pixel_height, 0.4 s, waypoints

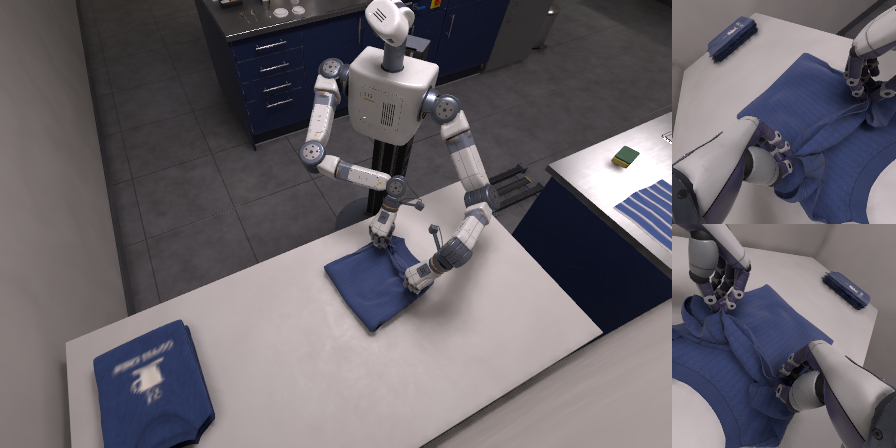R 183 1125 727, 15 98 -9, -64 3 -77, 1, tips 16 41 122, 20 57 125, 4 58 125, -13 54 122, -27 55 109. L 265 1113 571, 10 98 18, 94 -15 31, 0, tips 16 -41 123, 22 -56 126, 4 -55 125, -12 -50 122, -27 -52 110. Base. Camera 1183, 0 81 59, 100 0 0

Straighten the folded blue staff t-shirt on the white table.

R385241065502498496499t500507498i500494498m500498499r500500500l500500500 L416276070501500499500t501489496i498508497m500504498r500499500l500500500 B500500500
